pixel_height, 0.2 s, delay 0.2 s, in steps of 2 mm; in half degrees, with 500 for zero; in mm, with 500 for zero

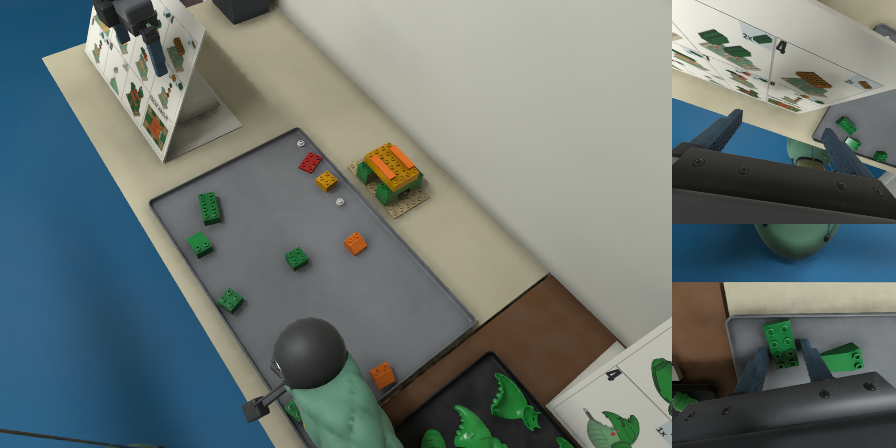R -1 789 180, 0 100 0, -76 0 66, 46. L -323 597 735, 0 100 0, 70 0 -71, 110. Camera 1594, 4 84 53, 100 -5 0

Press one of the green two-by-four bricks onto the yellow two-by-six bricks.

R308394402500500500455 L141051498
